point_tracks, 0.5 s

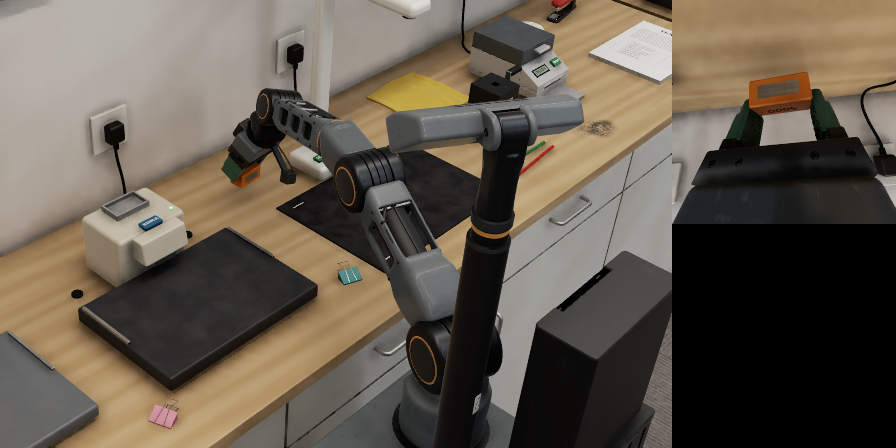R -189 -120 2135, -44 53 73, -58 45 -68, 59. Camera 1245, 6 -81 -58
0: (264.6, 128.2, 2.048)
1: (253.7, 155.6, 2.162)
2: (228.3, 171.8, 2.108)

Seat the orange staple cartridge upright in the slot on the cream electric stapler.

0: (228.0, 108.5, 1.943)
1: (218.5, 139.1, 2.055)
2: (193.0, 153.0, 2.009)
